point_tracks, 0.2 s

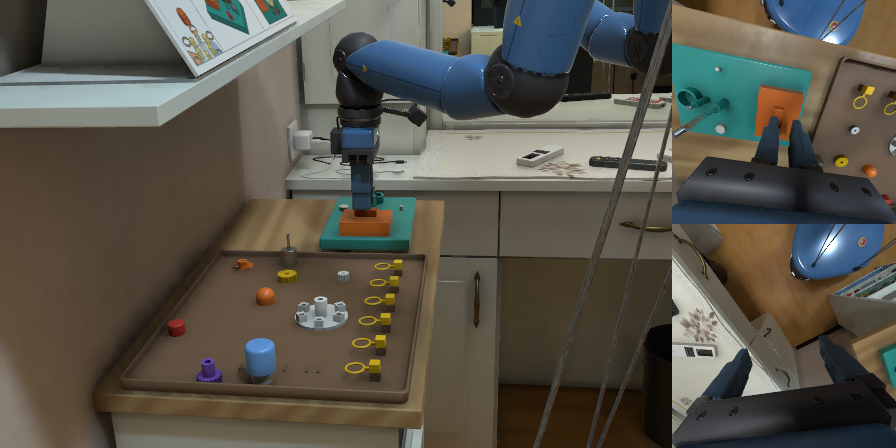R 366 -235 1534, 5 94 34, -48 32 -81, 94. L 42 -39 1268, 4 94 34, -15 35 -93, 18. Base. Camera 481, -5 -94 -34
0: (527.5, 37.7, 1.493)
1: (533.4, 95.5, 1.580)
2: (516.3, 107.2, 1.487)
10: (359.6, 124.4, 1.227)
11: (360.2, 202.2, 1.250)
12: (363.0, 194.6, 1.286)
base: (0.000, 0.000, 0.000)

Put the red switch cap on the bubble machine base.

0: (527.4, 37.7, 1.492)
1: (533.4, 95.4, 1.580)
2: (516.3, 107.1, 1.487)
10: (347.7, 127.8, 1.191)
11: (346.9, 209.7, 1.206)
12: (351.6, 197.9, 1.259)
